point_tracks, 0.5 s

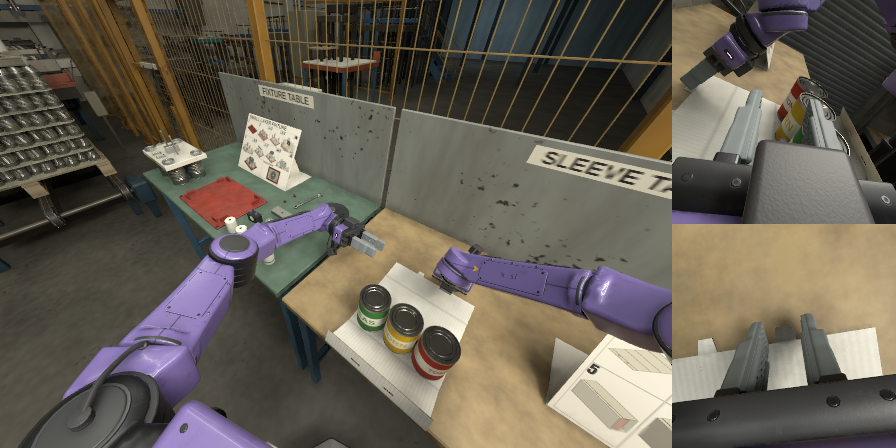R 352 184 713, 32 41 85, 76 43 -49, 32. L 112 68 651, 76 43 -49, -62 25 -74, 40. Base. Camera 1481, 0 -75 -66
0: (453.3, 274.0, 0.610)
1: (440.5, 277.8, 0.726)
2: (457.3, 287.1, 0.700)
10: (342.1, 228.4, 0.710)
11: (369.3, 250.9, 0.629)
12: (380.0, 243.8, 0.674)
base: (0.000, 0.000, 0.000)

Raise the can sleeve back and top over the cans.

0: (450.6, 276.7, 0.627)
1: (438.5, 280.1, 0.742)
2: (454.9, 289.2, 0.717)
10: (342.0, 228.4, 0.711)
11: (369.3, 250.9, 0.629)
12: (379.9, 243.8, 0.674)
